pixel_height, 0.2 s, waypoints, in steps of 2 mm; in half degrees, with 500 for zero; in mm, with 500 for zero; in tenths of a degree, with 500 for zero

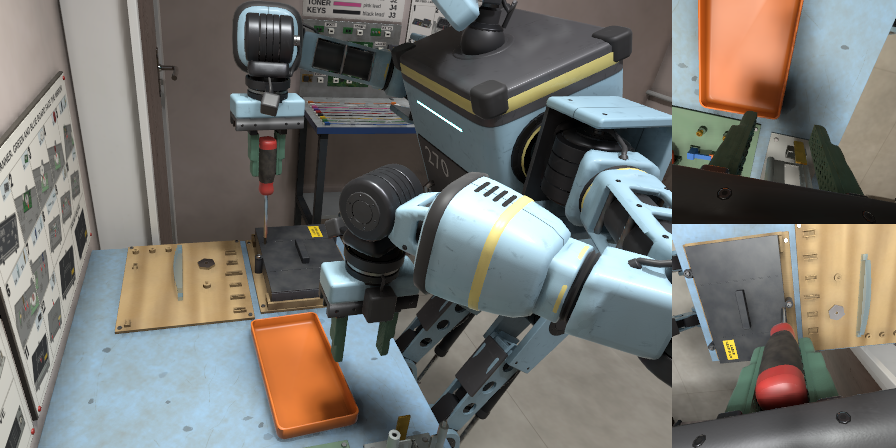R -90 333 784, 0 100 0, -93 0 -38, 29. L 71 440 478, 0 100 0, 96 0 28, 50. Base. Camera 1399, 4 48 88, 100 -9 0

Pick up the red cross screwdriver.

R266167533501548500471 L359346480500500500500
